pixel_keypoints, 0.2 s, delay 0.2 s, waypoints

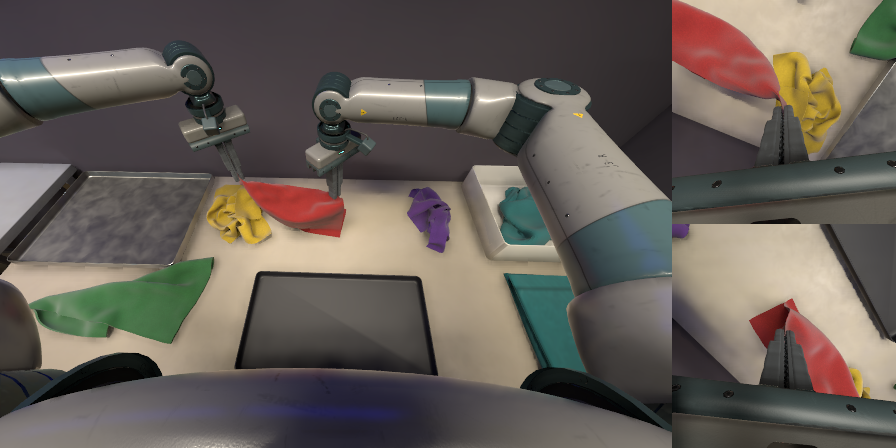R -3 -86 659, 0 56 83, -73 56 -38, 2. L -263 -132 644, 0 57 82, -84 45 -30, 2. Base. Camera 676, 0 -56 -83

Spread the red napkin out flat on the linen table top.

R502393483505442489497451484 L385363486400423490406420486 B500500500
